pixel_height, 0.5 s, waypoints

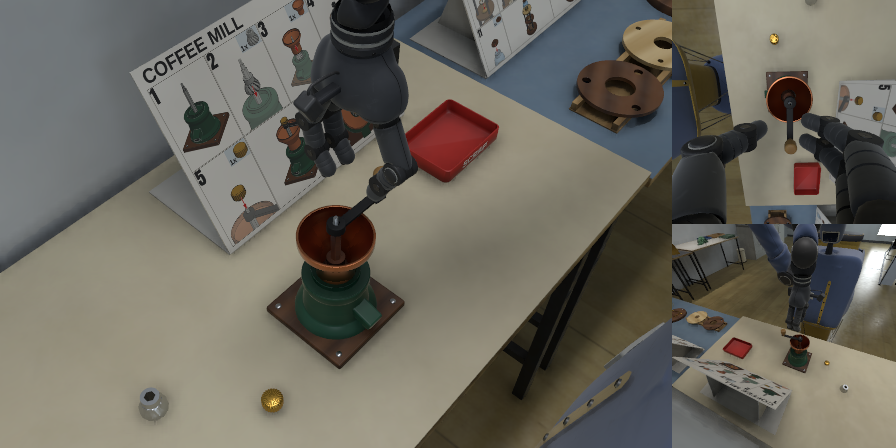R 23 598 577, -1 100 0, -69 0 73, 43, tips 0 -33 177, 15 32 178, -15 32 178. Camera 873, 0 77 64, 100 0 0

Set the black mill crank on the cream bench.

R381145267501496499499t500499500i500500500m500500500
